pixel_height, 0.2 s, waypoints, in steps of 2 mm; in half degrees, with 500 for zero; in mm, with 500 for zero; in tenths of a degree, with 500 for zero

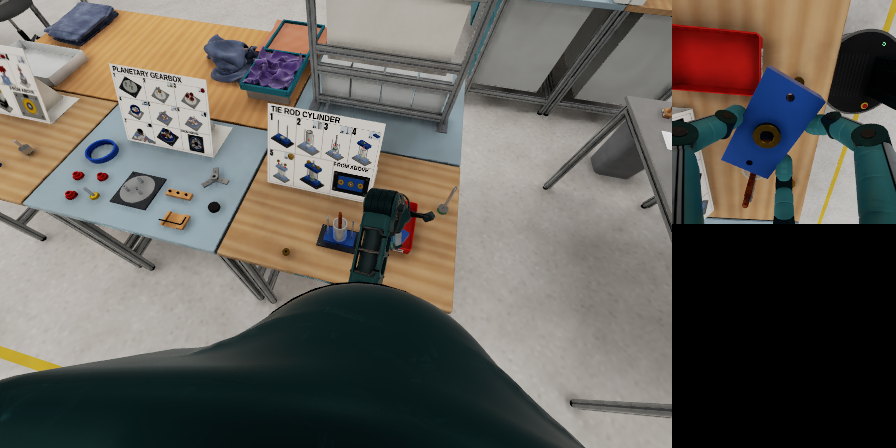R 139 716 376, 0 100 0, -64 0 -77, 58, tips 0 -50 153, 27 15 150, -27 15 150. Base. Camera 1720, 0 87 50, 100 0 0

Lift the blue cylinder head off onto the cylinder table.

R396240499500512500485t500537490i477486488m524486488 B500500500
